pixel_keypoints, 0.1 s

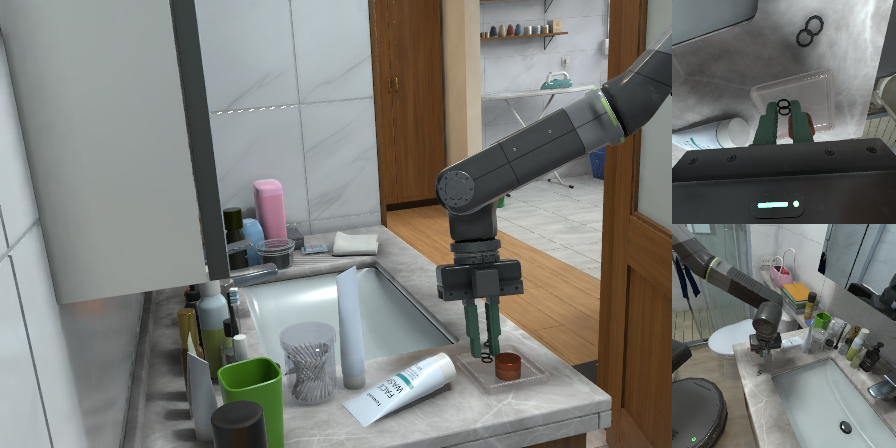R 210 175 881, 9 100 0, 99 -9 4, 15. Camera 440, -8 -96 -26

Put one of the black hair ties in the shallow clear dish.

R639564502631692501664687502
